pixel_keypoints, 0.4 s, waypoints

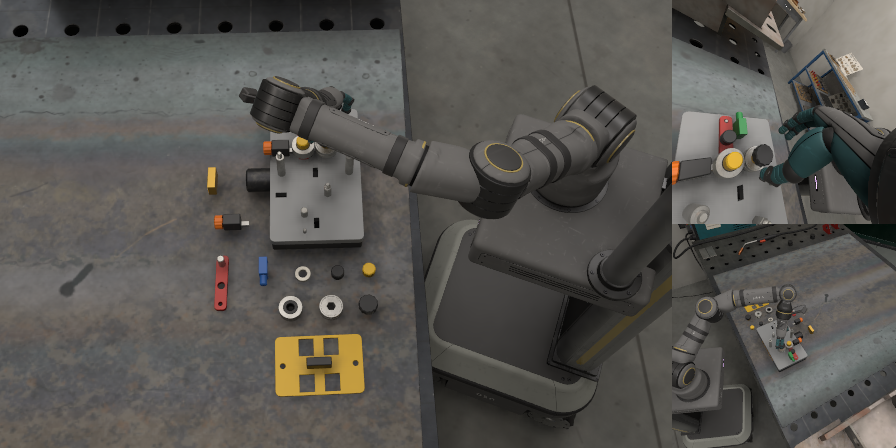R -18 -162 1268, -1 42 91, 69 -66 31, 53, tips 12 7 105, 20 72 106, 5 73 106. Base. Camera 1215, 1 -42 -91

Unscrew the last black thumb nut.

R489294510475375510503338508t501503500i500497500m500496500 B500500500
